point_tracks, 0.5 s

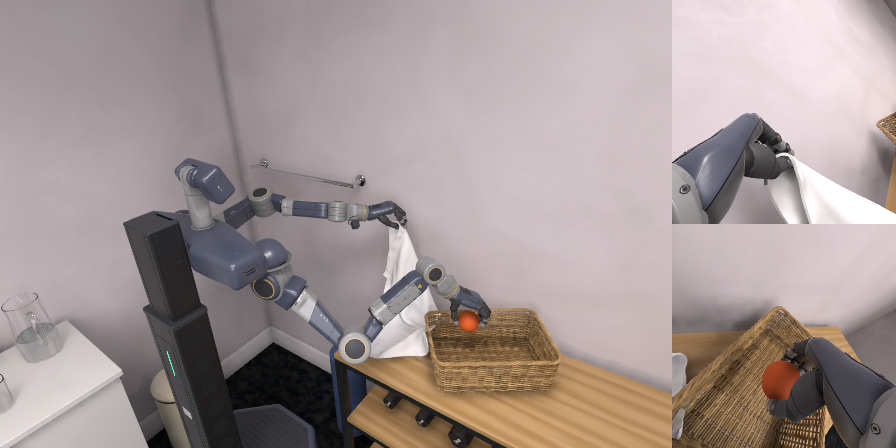R 405 295 1262, 13 90 42, 99 -14 -1, 57, tips 15 11 124, 22 83 126, 4 83 125, -13 75 122, -27 77 109. L 234 6 1449, 73 59 35, -68 69 24, 0, tips 14 -38 125, 21 -50 126, 5 -51 126, -12 -47 122, -28 -49 110. Camera 999, -8 -90 -42
0: (467.2, 286.4, 1.212)
1: (454.6, 320.8, 1.263)
2: (479.6, 317.4, 1.262)
3: (0.015, 0.011, 0.124)
4: (0.022, 0.083, 0.126)
5: (0.004, 0.083, 0.125)
6: (-0.013, 0.075, 0.122)
7: (-0.027, 0.077, 0.109)
10: (377.9, 204.0, 1.407)
11: (399.5, 226.6, 1.452)
12: (403.6, 222.7, 1.447)
13: (0.014, -0.038, 0.125)
14: (0.021, -0.050, 0.126)
15: (0.005, -0.051, 0.126)
16: (-0.012, -0.047, 0.122)
17: (-0.028, -0.049, 0.110)

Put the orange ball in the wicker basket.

0: (481.2, 308.5, 1.228)
1: (471.0, 341.1, 1.280)
2: (491.0, 338.7, 1.277)
3: (0.017, 0.043, 0.118)
4: (0.020, 0.063, 0.123)
5: (0.004, 0.074, 0.123)
6: (-0.013, 0.071, 0.121)
7: (-0.027, 0.078, 0.109)
10: (377.8, 203.8, 1.407)
11: (399.3, 226.6, 1.451)
12: (403.4, 222.6, 1.446)
13: (0.019, -0.072, 0.109)
14: (0.019, -0.031, 0.117)
15: (0.005, -0.042, 0.121)
17: (-0.027, -0.050, 0.110)
